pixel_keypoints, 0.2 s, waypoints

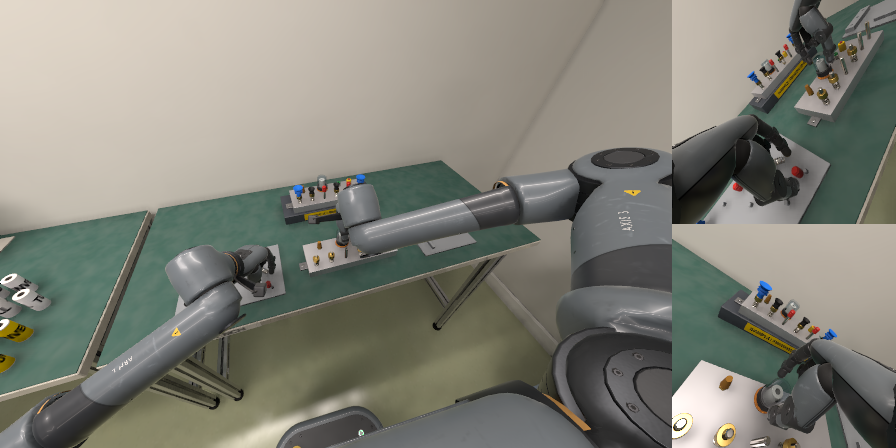R 22 21 635, 0 69 73, -3 -73 68, 25, tips 16 18 124, 26 76 125, 6 43 72, -13 40 63. L -180 134 561, 1 68 73, -15 73 -67, 17, tips 17 -23 124, 26 -70 125, 6 -43 75, -13 -40 66. Base. Head -14 45. Camera 535, 0 -71 -71

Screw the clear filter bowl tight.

R509460504510516510503503496t499499500i500499500m500500502r500500503 L414536500425591496432568505t500500500i500500499m500500500r500500499 B500500500
